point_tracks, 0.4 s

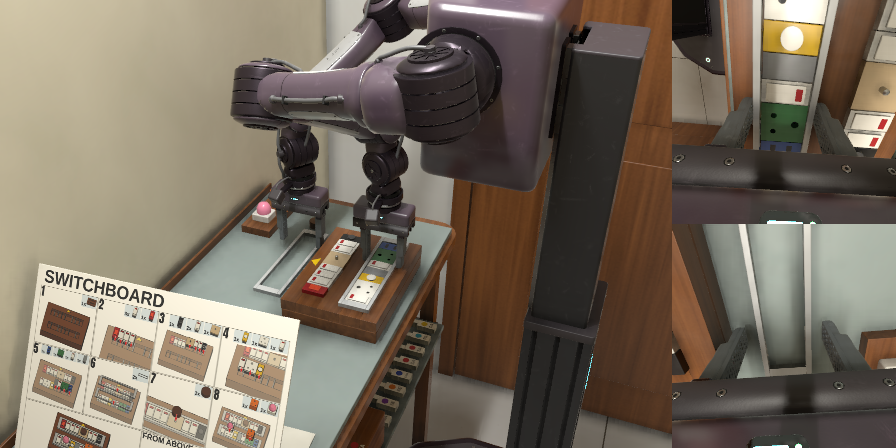R -73 28 1608, 1 85 53, -92 -20 34, 74. L 93 65 1491, 2 84 54, -92 -19 33, 59. Base. Camera 935, -1 -85 -53
0: (298.6, 186.7, 1.544)
1: (320.7, 240.7, 1.592)
2: (280.8, 231.6, 1.623)
10: (383.3, 203.9, 1.426)
11: (363.5, 252.1, 1.504)
12: (401.2, 260.4, 1.478)
base: (0.000, 0.000, 0.000)

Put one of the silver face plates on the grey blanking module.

0: (298.5, 186.9, 1.544)
1: (320.7, 240.9, 1.592)
2: (280.8, 231.8, 1.624)
10: (383.5, 200.1, 1.423)
11: (366.0, 249.2, 1.499)
12: (399.0, 256.4, 1.476)
